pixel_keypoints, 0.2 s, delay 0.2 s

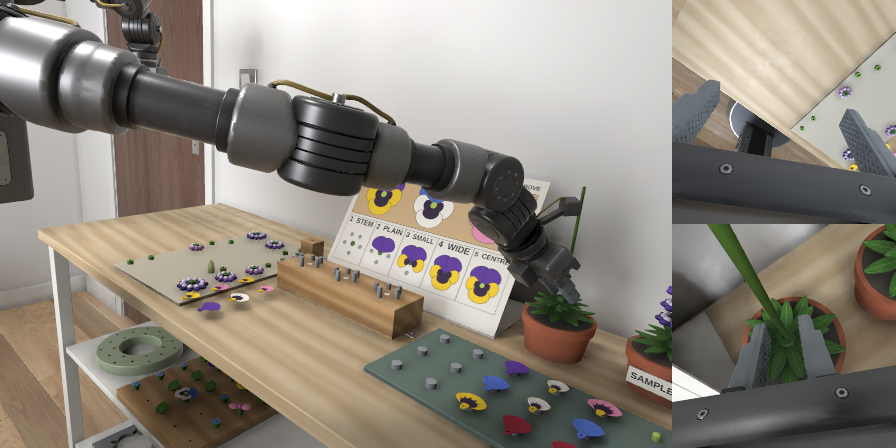R 373 110 794, 64 62 46, 38 26 -89, 27. L -485 -276 1228, -6 96 26, 96 12 -23, 110. Base. Camera 399, 6 -96 -26

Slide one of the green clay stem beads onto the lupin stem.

R681523485705582486726598485 L308264500 B500500500
